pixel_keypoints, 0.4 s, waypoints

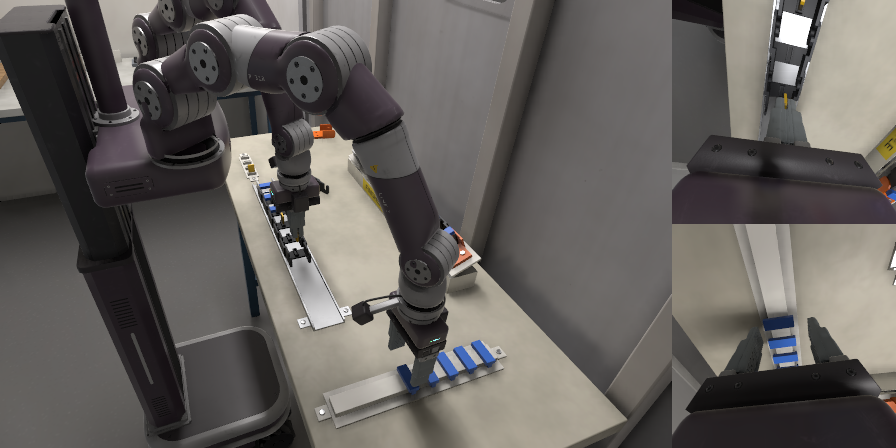R 119 223 710, -3 80 60, -39 -56 73, 64. L -88 13 965, -2 80 60, 93 -20 31, 3. Base. Camera 658, 2 -81 -59

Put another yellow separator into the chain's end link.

R583642507586747503561686505 L458452511463518508456520510 B500500500
